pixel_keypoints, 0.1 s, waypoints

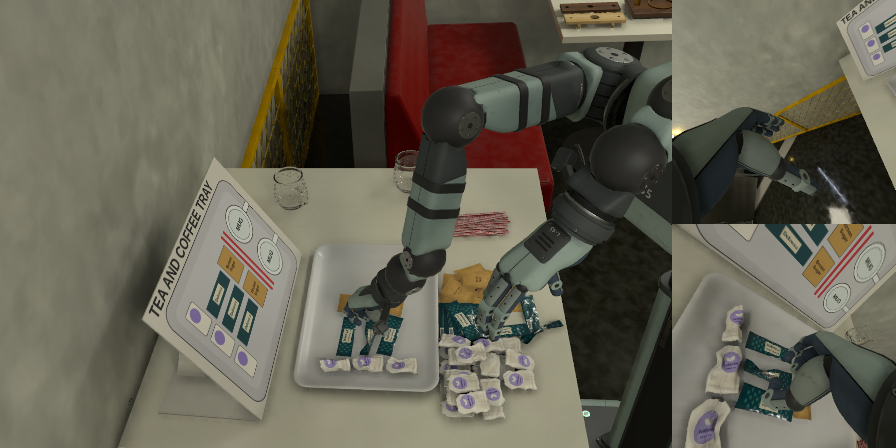R 61 199 1311, 16 77 61, -78 -28 55, 17, tips 14 19 90, 14 60 91, 5 36 63, -9 34 56. L 210 91 790, 8 74 66, 91 -33 26, 81, tips 13 10 103, 18 -89 104, 3 -89 105, -11 -90 102. Base. Camera 1065, -7 -74 -66

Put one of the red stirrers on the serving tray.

R535564517548638518537627516t500505500i500494500m500500500r500500499 L695502500718595500645642500 B500500500
